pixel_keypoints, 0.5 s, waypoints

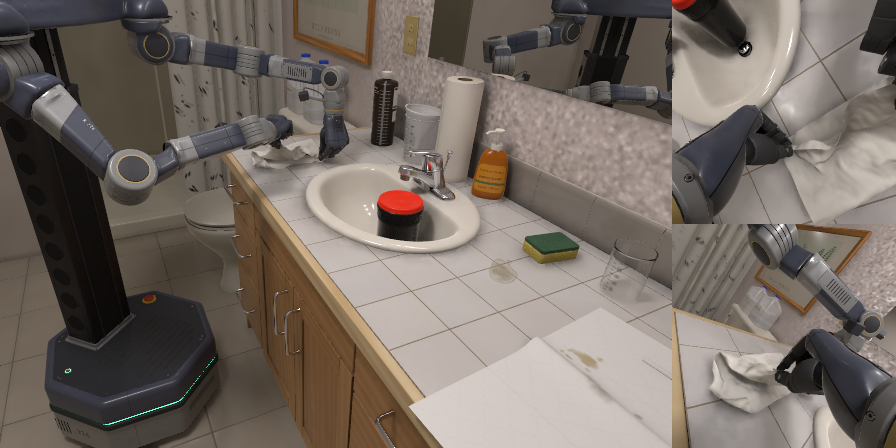R -168 -236 1332, 13 42 90, 23 -89 39, 0, tips 14 40 125, 16 52 126, 6 44 65, -9 40 58, -21 40 53. L -44 -212 1421, -35 53 77, -40 -83 39, 0, tips 14 -41 126, 18 -53 126, 7 -45 63, -10 -43 56, -22 -42 51. Camera 1324, 3 -87 -49

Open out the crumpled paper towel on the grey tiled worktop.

R426341508436392498439382503t502514495i503486495m500501498r499503497l500500499 L499358501484393501486400501t502480493i502518492m500500500r500500500l500500500
